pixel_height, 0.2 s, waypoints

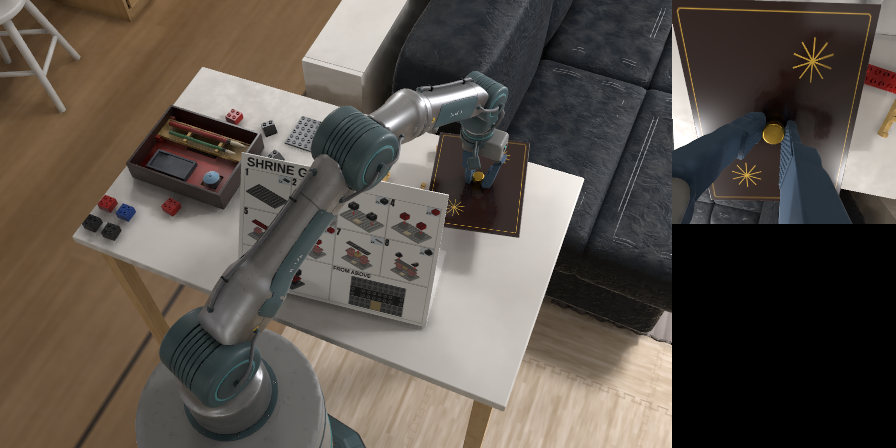R 210 1281 988, 2 100 1, -88 1 48, 24. Base. Camera 1376, -6 82 56, 100 7 0

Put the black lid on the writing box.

R447166108500484501476 B500500500
